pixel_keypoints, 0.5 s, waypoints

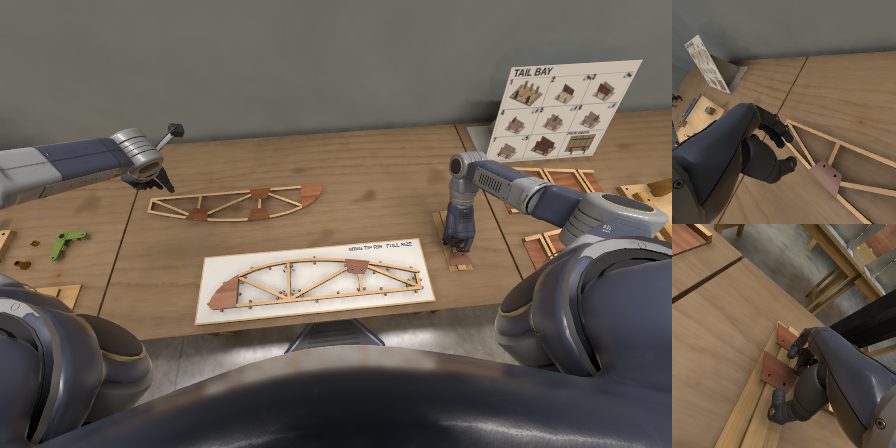R 359 43 763, 0 45 89, 9 89 -45, 30, tips 16 16 107, 16 78 108, 6 44 74, -10 40 66, -21 39 59. L -473 -105 688, 0 45 89, 87 44 -22, 18, tips 15 -30 124, 24 -64 125, 6 -64 125, -9 -40 66, -21 -39 59. Base. Head -6 63. Camera 717, 0 -45 -89

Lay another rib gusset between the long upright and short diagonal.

R634494513612510511617532511t499500501i500500500m500500500r500500500l500500500 L299398500336447499324437501t500500500i500500500m500500500r500500500l500500501 B500500500
